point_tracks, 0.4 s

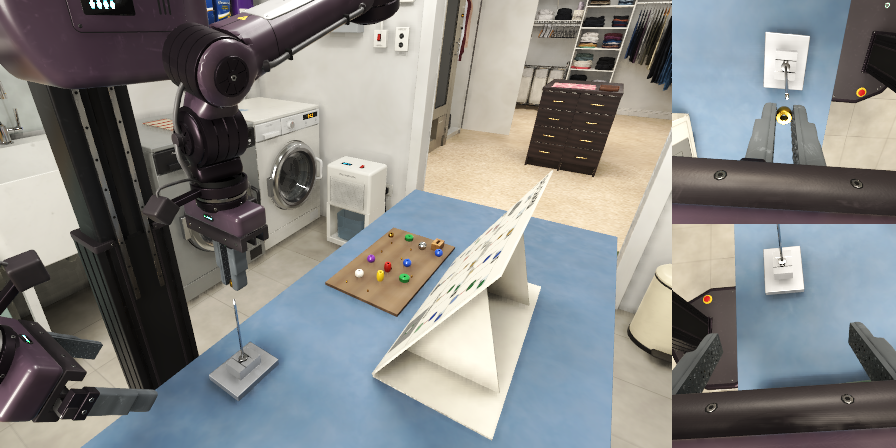R -253 169 425, 39 40 83, 81 27 -51, 110. L -146 77 537, -1 88 47, -81 -28 51, 13. Base. Camera 510, 0 -88 -47
0: (-9.0, 362.2, 0.326)
1: (85.4, 346.7, 0.459)
2: (144.2, 401.8, 0.392)
10: (221.4, 200.2, 0.481)
11: (225.4, 272.4, 0.546)
12: (240.7, 280.5, 0.529)
base: (0.000, 0.000, 0.000)

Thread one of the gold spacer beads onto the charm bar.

0: (-7.5, 361.4, 0.326)
1: (86.3, 346.3, 0.459)
2: (145.1, 401.2, 0.392)
10: (221.3, 211.5, 0.487)
11: (225.5, 282.0, 0.551)
12: (239.4, 289.6, 0.536)
